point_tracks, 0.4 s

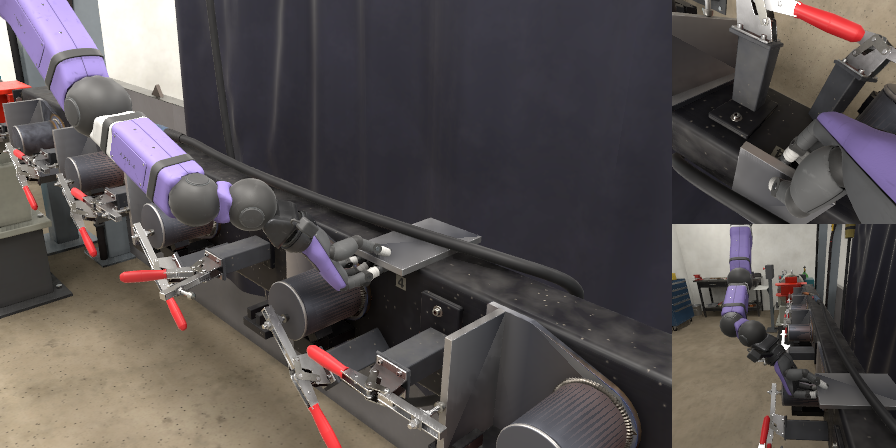R 75 56 1035, 93 -14 35, 3 95 30, 6, tips 15 37 122, 20 59 122, 4 57 123, -13 56 120, -28 57 108. Base. Camera 1436, 0 -93 -38
0: (311.2, 270.8, 0.993)
1: (381.9, 250.6, 1.031)
2: (382.1, 265.8, 1.039)
3: (0.015, 0.037, 0.122)
4: (0.020, 0.059, 0.122)
5: (0.004, 0.057, 0.123)
6: (-0.013, 0.056, 0.120)
7: (-0.028, 0.057, 0.108)
base: (0.000, 0.000, 0.000)

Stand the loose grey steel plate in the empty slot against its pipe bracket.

0: (295.5, 277.7, 0.975)
1: (368.2, 258.7, 1.014)
2: (368.4, 270.6, 1.020)
3: (0.021, 0.074, 0.100)
4: (0.020, 0.041, 0.116)
5: (0.005, 0.045, 0.117)
6: (-0.012, 0.049, 0.117)
